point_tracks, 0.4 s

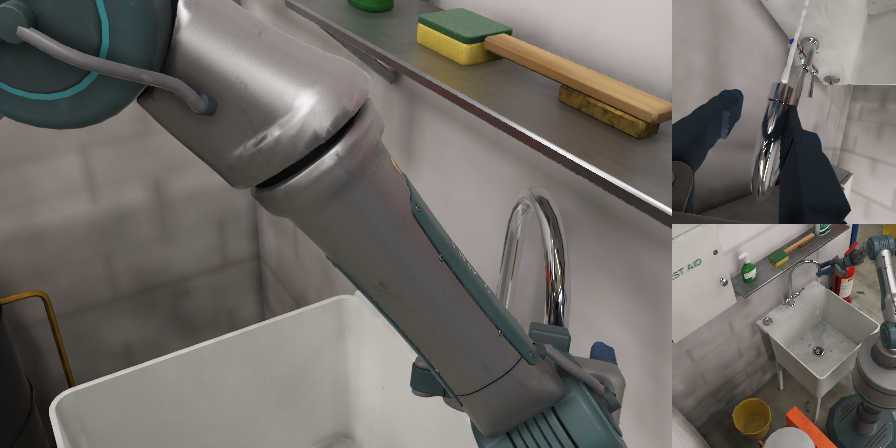R 200 125 686, 26 -4 97, -96 -15 25, 48. Camera 1576, 0 -84 -54
0: (540.8, 381.1, 0.570)
1: (573.2, 356.2, 0.678)
2: (502.4, 343.0, 0.695)

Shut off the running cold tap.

0: (465.3, 437.9, 0.548)
1: (527.4, 405.1, 0.645)
2: (468.3, 385.4, 0.668)
